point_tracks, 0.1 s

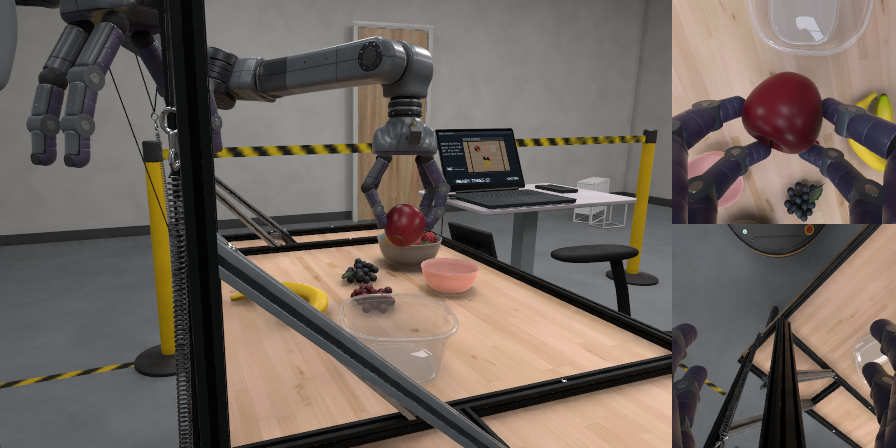R -201 -83 502, 1 98 21, 44 -19 87, 151, tips 22 -87 176, 22 87 176, -22 87 176, -22 -87 176. L 120 -9 876, -1 100 8, -100 0 -4, 63, tips 23 40 175, 22 -42 176, -22 -21 175, -22 23 175. Camera 374, -1 -98 -22
0: (127.6, 17.1, 0.476)
1: (60.8, 147.0, 0.427)
2: (196.6, 138.5, 0.577)
3: (0.022, -0.087, 0.176)
4: (0.022, 0.087, 0.176)
5: (-0.022, 0.087, 0.176)
6: (-0.022, -0.087, 0.176)
10: (403.1, 150.4, 0.867)
11: (378.9, 218.0, 0.874)
12: (424.8, 218.2, 0.878)
13: (0.023, 0.040, 0.175)
14: (0.022, -0.042, 0.176)
15: (-0.022, -0.021, 0.175)
16: (-0.022, 0.023, 0.175)

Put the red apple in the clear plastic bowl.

0: (127.5, 17.1, 0.476)
1: (60.8, 147.1, 0.427)
2: (196.6, 138.4, 0.577)
10: (401.2, 153.5, 0.831)
11: (380.8, 224.2, 0.832)
12: (420.7, 224.4, 0.833)
13: (0.022, 0.023, 0.171)
14: (0.023, -0.017, 0.169)
15: (-0.021, -0.009, 0.170)
16: (-0.021, 0.007, 0.169)
